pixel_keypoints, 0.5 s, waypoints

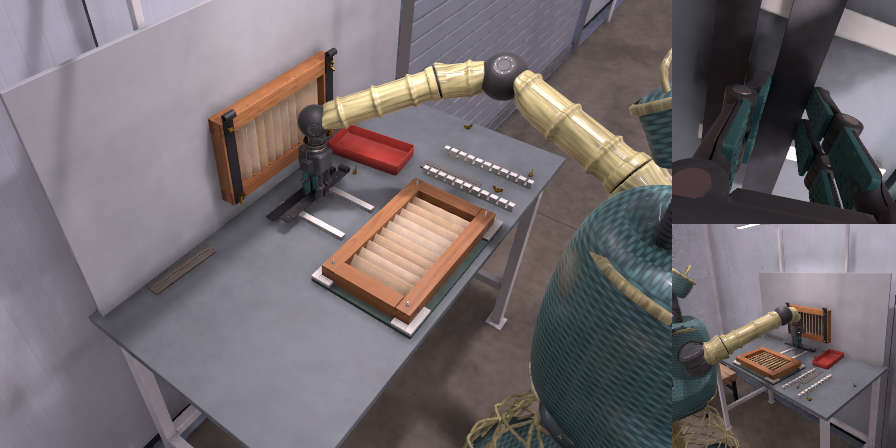R -56 -99 1669, 0 72 69, 79 42 -44, 32. Base. Camera 1127, 0 -72 -69

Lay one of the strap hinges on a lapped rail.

R486394450483445447489447457
